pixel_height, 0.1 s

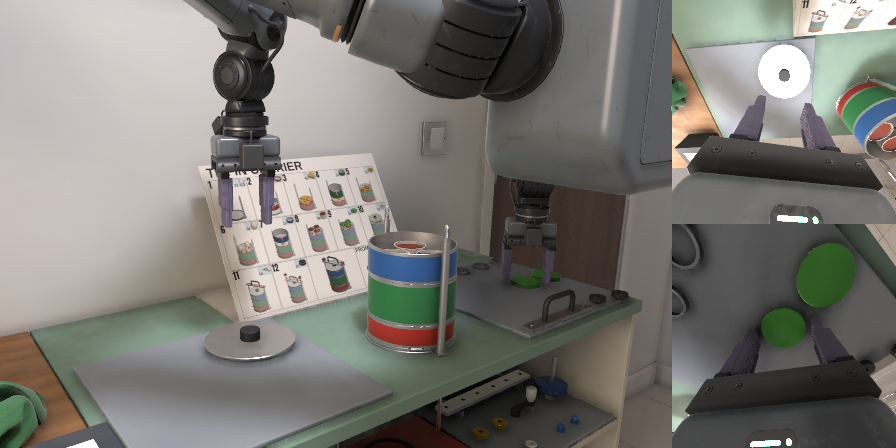R 404 387 1192, 0 100 0, 99 0 -11, 72. L -134 197 887, 0 100 0, 92 0 38, 50. Base. Camera 414, 0 23 97, 100 -1 0

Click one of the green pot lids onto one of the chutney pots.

R525277024 L246216217 B500500500
